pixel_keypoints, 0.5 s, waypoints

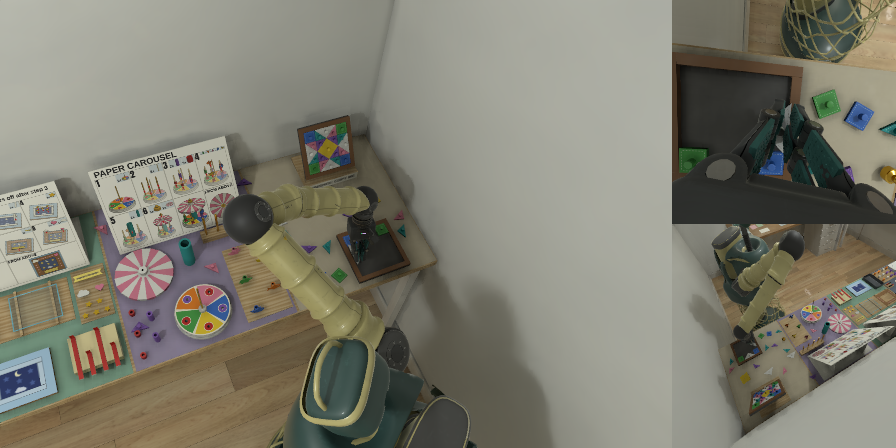R 75 94 1812, -4 72 70, -97 14 -20, 10. Base. Camera 2452, 10 -51 -85

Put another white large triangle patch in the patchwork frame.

R524503502524541501518543502 B500500500
